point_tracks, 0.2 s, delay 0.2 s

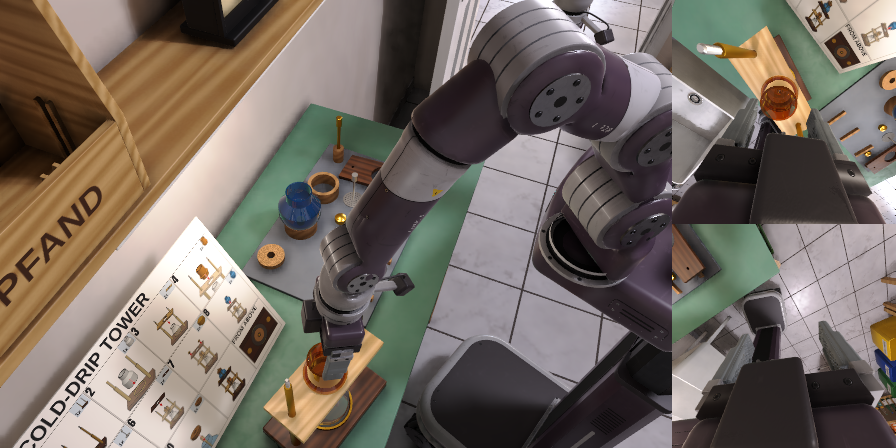R 439 -317 1118, -1 62 79, 67 -58 46, 94. L -11 179 774, -14 63 77, -18 -78 60, 72. Base. Camera 959, 1 -61 -79
0: (563.0, 20.8, 1.023)
1: (529.5, 85.3, 1.092)
2: (556.1, 61.1, 1.144)
10: (339.1, 303.5, 0.682)
11: (322.3, 317.6, 0.801)
12: (332.8, 375.2, 0.746)
base: (0.000, 0.000, 0.000)

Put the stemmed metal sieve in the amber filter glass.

0: (562.7, 20.8, 1.024)
1: (529.2, 85.2, 1.092)
2: (555.8, 61.1, 1.145)
10: (333.5, 251.3, 0.728)
11: (322.0, 278.7, 0.841)
12: (328.3, 313.4, 0.804)
